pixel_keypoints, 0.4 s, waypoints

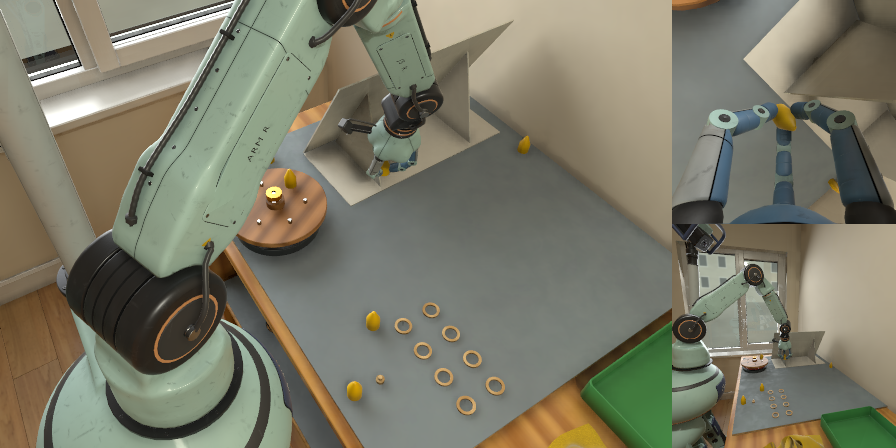R 94 -116 1070, -10 36 93, 61 -71 35, 18, tips 0 -16 146, 14 8 146, -16 9 146. Base. Camera 844, -1 -65 -76

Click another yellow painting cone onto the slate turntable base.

R519381473501435474505421471t500524486i468484477m530483477 B500500500
